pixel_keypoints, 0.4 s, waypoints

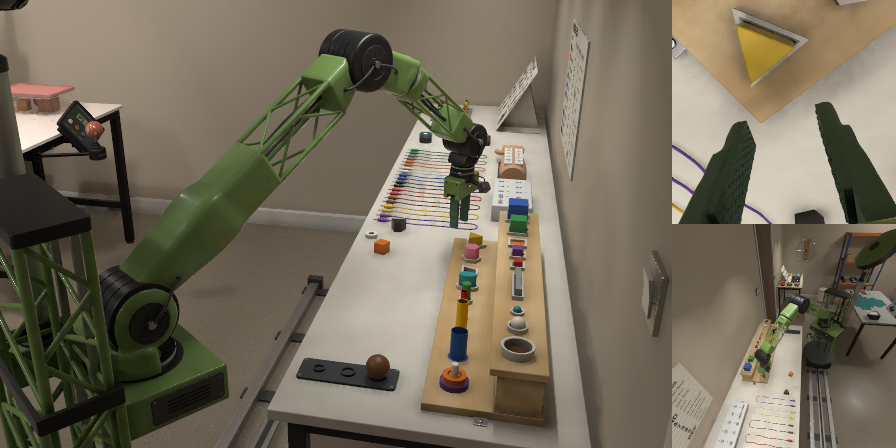R 337 -2 1952, 0 92 39, -61 31 -73, 45. Base. Camera 826, 0 -92 -38

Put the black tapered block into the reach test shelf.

R579423549579477547575488547
